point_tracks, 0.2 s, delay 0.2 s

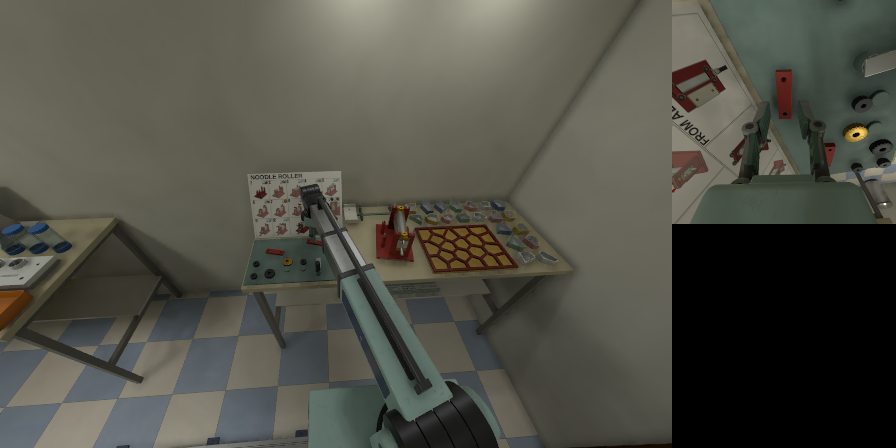R -97 51 1012, 0 72 69, -23 67 -70, 36. Base. Camera 791, 0 -72 -69
0: (311.5, 214.4, 0.929)
1: (315.3, 230.0, 1.032)
2: (311.7, 238.8, 0.993)
base: (0.000, 0.000, 0.000)

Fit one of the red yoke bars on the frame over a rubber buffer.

0: (311.8, 217.7, 0.939)
1: (315.6, 232.9, 1.042)
2: (311.9, 241.7, 1.002)
